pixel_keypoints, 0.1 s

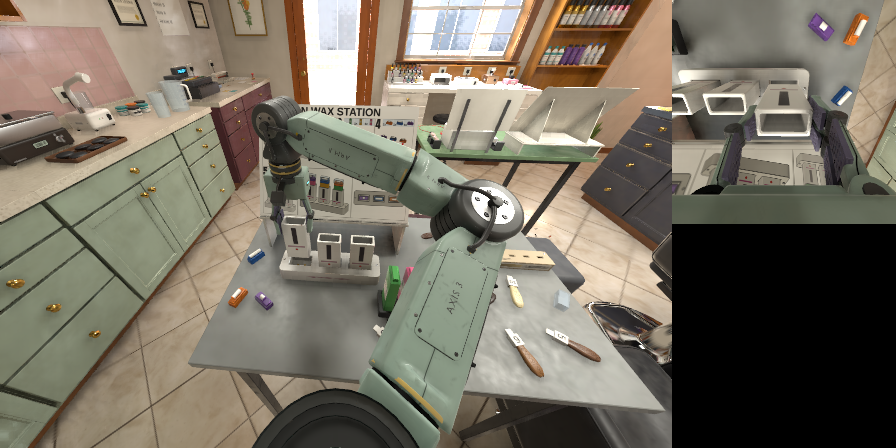R -103 2 559, 0 76 65, -100 -6 7, 59. Base. Camera 537, 0 -76 -65

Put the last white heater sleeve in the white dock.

R451442509472505509445502507 B500500500
